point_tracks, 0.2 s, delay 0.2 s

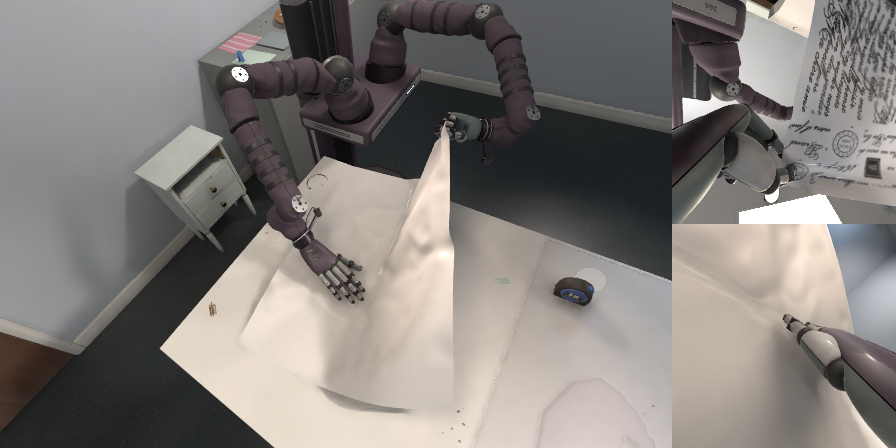R -1 158 986, 28 67 69, 65 39 -65, 29, tips 61 118 84, 26 154 115, 4 169 118, -17 156 116, -36 124 108. L 284 -239 872, -61 25 -75, 79 29 -55, 0, tips 14 -35 140, 16 -43 142, 7 -38 65, -9 -36 58, -23 -35 52. Camera 1754, -13 -57 -81
0: (322.3, 251.1, 0.903)
1: (329.4, 271.4, 1.002)
2: (339.9, 279.4, 0.970)
3: (0.061, 0.118, 0.084)
4: (0.026, 0.154, 0.115)
5: (0.004, 0.169, 0.118)
6: (-0.017, 0.156, 0.116)
7: (-0.036, 0.124, 0.108)
10: (456.2, 131.9, 0.962)
11: (444.8, 134.2, 0.867)
12: (437.6, 133.2, 0.878)
13: (0.014, -0.035, 0.140)
14: (0.016, -0.043, 0.142)
15: (0.007, -0.038, 0.065)
16: (-0.009, -0.036, 0.058)
17: (-0.023, -0.035, 0.052)

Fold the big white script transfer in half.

0: (319.3, 248.0, 0.878)
1: (326.6, 269.1, 0.976)
2: (337.6, 276.4, 0.947)
4: (0.026, 0.153, 0.116)
5: (0.004, 0.168, 0.119)
7: (-0.036, 0.125, 0.107)
10: (456.2, 131.8, 0.962)
11: (444.8, 134.2, 0.867)
12: (437.6, 133.1, 0.878)
13: (0.015, -0.044, 0.137)
14: (0.017, -0.033, 0.137)
17: (-0.023, -0.035, 0.053)
